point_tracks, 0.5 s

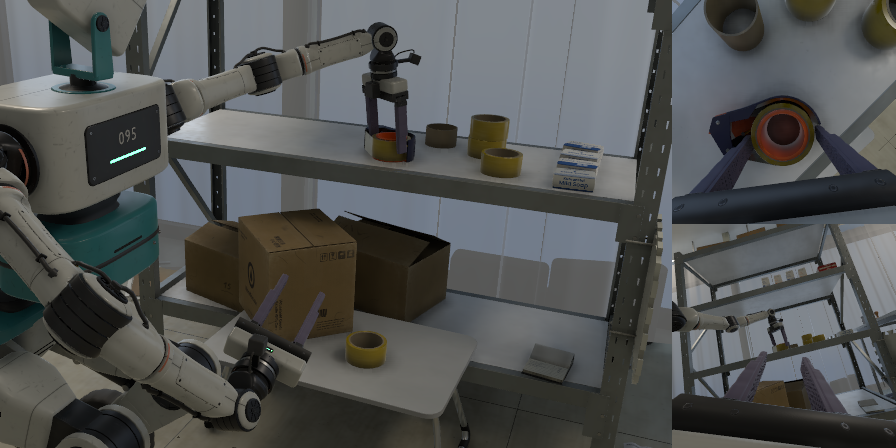R -61 117 1348, 34 -62 71, 90 44 -5, 59. L 127 -200 1929, 8 91 42, 52 32 -79, 106. Camera 1199, 3 -94 -35
0: (271.5, 341.8, 1.263)
1: (279.0, 281.0, 1.350)
2: (319.8, 301.3, 1.346)
10: (384.0, 94.1, 1.879)
11: (401.8, 147.7, 1.879)
12: (372.4, 135.7, 1.979)

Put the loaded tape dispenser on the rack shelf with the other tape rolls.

0: (271.5, 341.9, 1.263)
1: (279.0, 281.1, 1.350)
2: (319.8, 301.3, 1.346)
10: (384.5, 84.5, 1.869)
11: (402.4, 138.5, 1.869)
12: (372.8, 126.8, 1.969)
